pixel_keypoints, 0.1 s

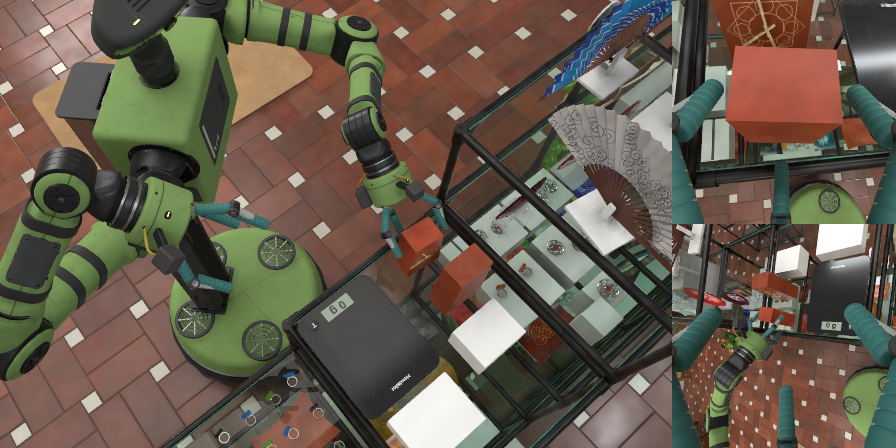R -119 29 782, 81 33 48, -29 94 -17, 102. L 148 31 1104, 43 87 25, -58 48 -65, 102. Camera 1077, -3 -43 -90

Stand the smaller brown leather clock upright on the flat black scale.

R322485500 L552439500563547503593502497
